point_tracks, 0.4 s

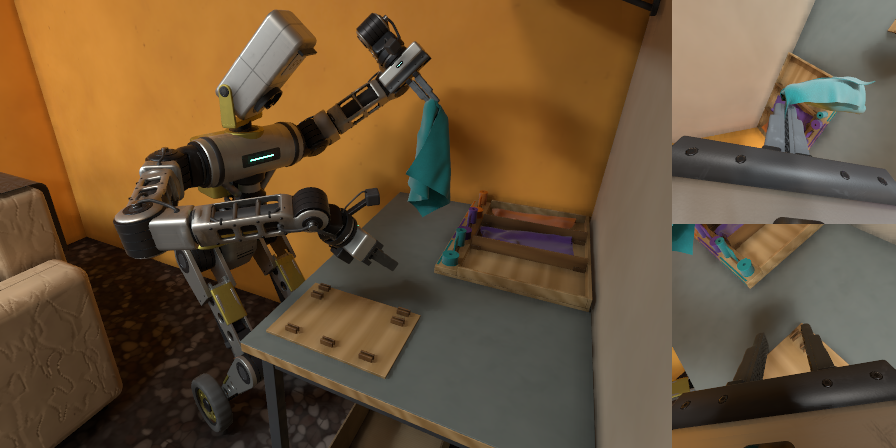R 96 69 824, 66 44 60, 47 39 -80, 42. L 219 -280 933, 65 76 -2, -68 59 45, 2. Base. Camera 1321, -1 -90 -44
0: (343.7, 231.4, 0.752)
1: (374.3, 250.4, 0.849)
2: (391.5, 264.4, 0.799)
10: (397.0, 59.8, 0.936)
11: (427.6, 103.1, 0.938)
12: (435.2, 96.1, 0.928)
base: (0.000, 0.000, 0.000)

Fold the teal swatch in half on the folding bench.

0: (343.7, 231.4, 0.752)
1: (374.3, 250.5, 0.849)
2: (391.5, 264.4, 0.799)
10: (381.1, 65.8, 0.951)
11: (405.6, 112.4, 0.965)
12: (412.6, 107.4, 0.954)
